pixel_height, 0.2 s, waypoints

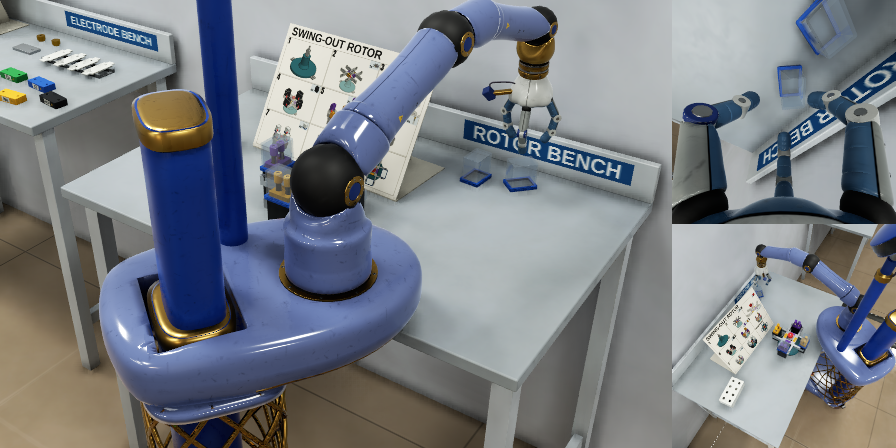R 397 818 1637, 3 100 5, 37 -6 93, 62, tips 0 -39 146, 33 19 146, -34 19 147. Base. Camera 943, 0 53 85, 100 1 0

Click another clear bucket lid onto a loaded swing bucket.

R526139113501494499500t500499500i500500500m500500500 B500500500
